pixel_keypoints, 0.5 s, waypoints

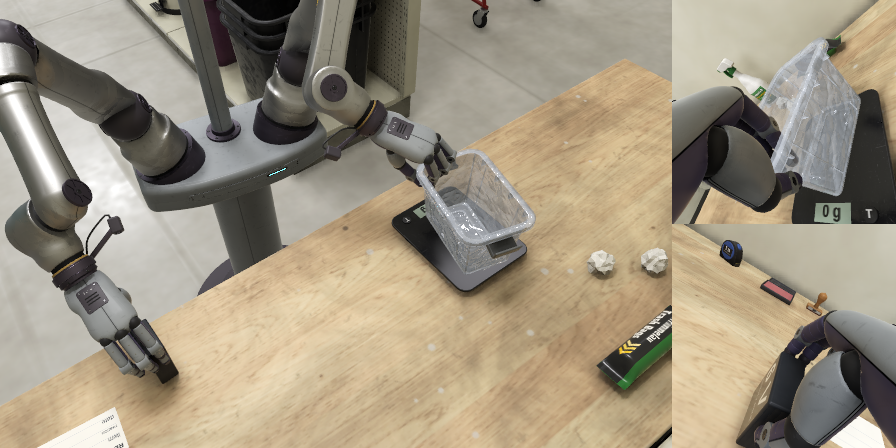R -299 196 912, 29 69 67, 55 45 -71, 65, tips 16 8 137, 26 90 138, 6 91 138, -15 85 134. L 168 -79 1045, 40 53 75, -83 -14 54, 4, tips 17 -37 136, 23 -59 137, 6 -55 136, -14 -71 133. Camera 870, -5 -65 -75

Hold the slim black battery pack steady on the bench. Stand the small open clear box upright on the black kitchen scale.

R272614501308662495322701507t503541492i498478496m500486497r500499500 L569378506585439504594440507t503468485i499516493m500506497r500505499
